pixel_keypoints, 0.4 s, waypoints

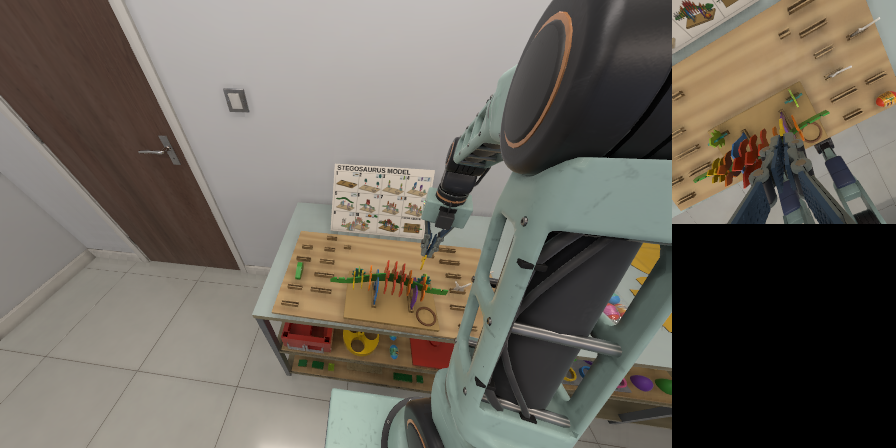R 258 72 630, 0 73 69, 93 25 -27, 3. Base. Camera 735, 0 -73 -68

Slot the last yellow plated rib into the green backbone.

R619520500601564496607564503 B500500500
